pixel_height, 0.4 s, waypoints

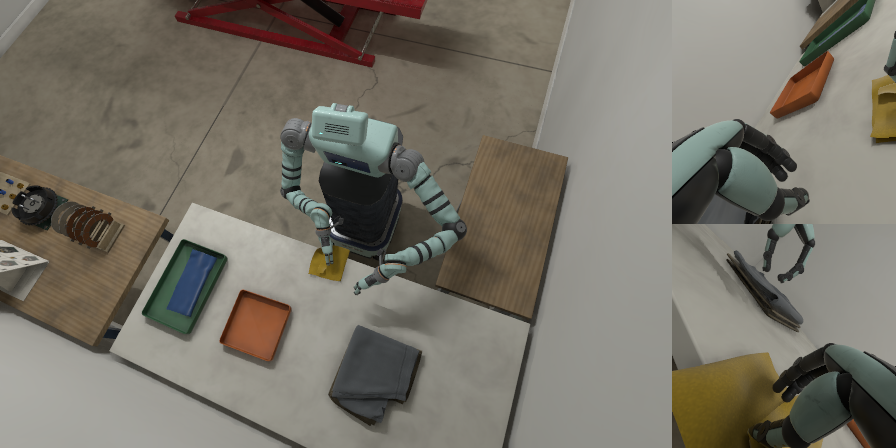R -180 1555 441, 2 94 -35, 7 -35 -93, 33, tips 13 13 105, 18 58 105, 4 58 105. L -48 1477 295, -23 97 -12, 84 26 48, 18, tips 13 -24 104, 18 -54 105, 3 -54 105. Base. Camera 1580, -9 93 36, 99 10 0

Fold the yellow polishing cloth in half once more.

R328256032497499500498t499504500 L361287103500500500501t500501500i500500500m500500500 B500500500
